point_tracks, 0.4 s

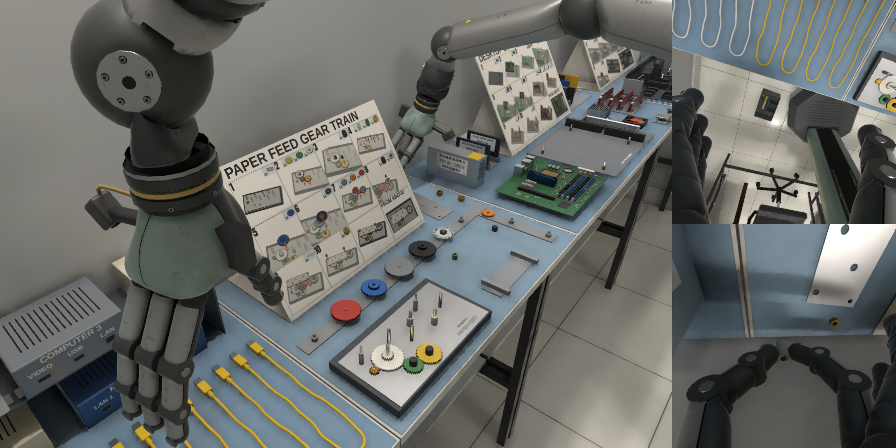R 180 -168 1258, -23 76 61, -57 40 -71, 7, tips 0 -14 145, 23 86 141, 0 11 146, -23 86 141. L -98 102 410, 5 84 55, 49 -50 71, 126, tips 0 76 145, 23 -74 147, 0 -74 147, -23 -74 147. Base. Camera 1426, -5 -83 -55
0: (420.1, 117.0, 1.185)
1: (406.9, 156.7, 1.268)
2: (402.0, 159.9, 1.248)
3: (0.000, -0.014, 0.145)
4: (0.023, 0.086, 0.141)
5: (0.000, 0.011, 0.146)
6: (-0.023, 0.086, 0.141)
10: (187.4, 225.1, 0.345)
11: (269.6, 291.6, 0.462)
12: (152.7, 410.3, 0.358)
13: (0.000, 0.076, 0.145)
14: (0.023, -0.074, 0.147)
15: (0.000, -0.074, 0.147)
16: (-0.023, -0.074, 0.147)
base: (0.000, 0.000, 0.000)

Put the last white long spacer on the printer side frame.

0: (434.6, 109.6, 1.141)
1: (419.5, 151.9, 1.221)
2: (416.1, 154.3, 1.206)
3: (0.000, -0.010, 0.143)
5: (0.000, 0.005, 0.144)
10: (187.7, 224.8, 0.345)
11: (269.9, 291.3, 0.462)
12: (153.1, 410.0, 0.358)
